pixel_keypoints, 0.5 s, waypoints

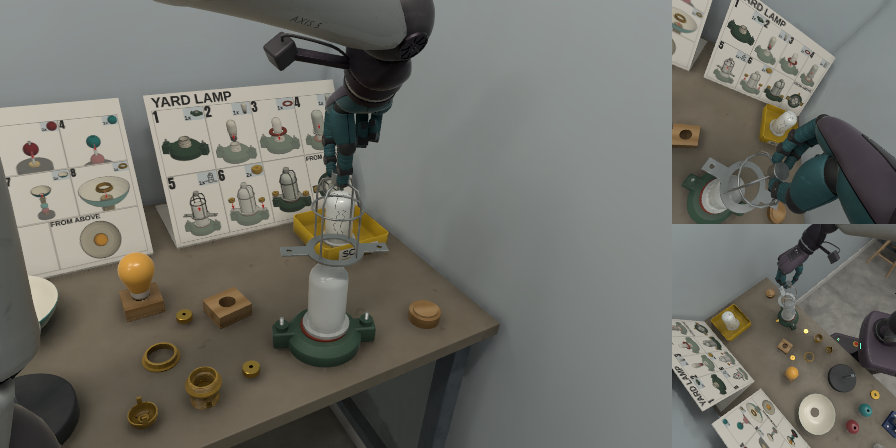R 5 -70 658, -6 86 51, -18 -51 84, 16, tips 15 30 124, 24 60 125, 6 61 125, -10 43 56, -22 42 51. Camera 558, 6 -86 -50

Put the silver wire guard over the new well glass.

R501310497497450506495439487t502514496i498492497m500494498r500500500l500500500
